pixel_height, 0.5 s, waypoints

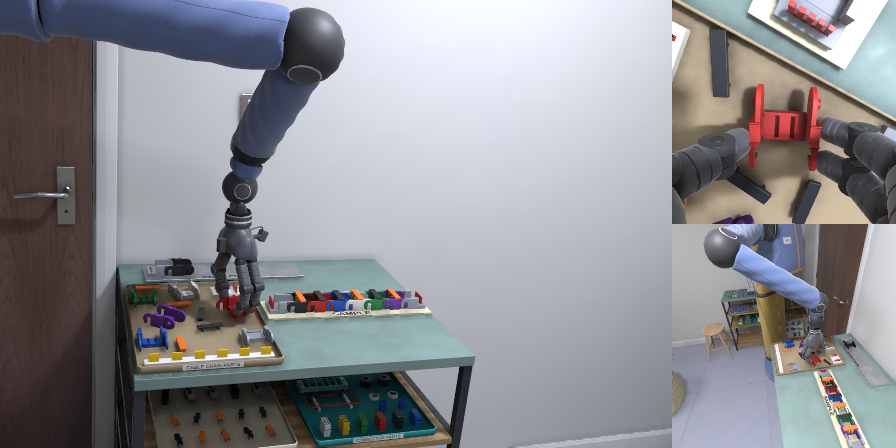R -169 668 1557, 0 100 0, 68 0 -74, 52, tips 0 -38 176, 15 37 178, -15 37 178. Base. Camera 717, 3 29 96, 100 -10 0

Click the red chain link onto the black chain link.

R227275089500500500486t500512497i500491498m500491498 B500500500
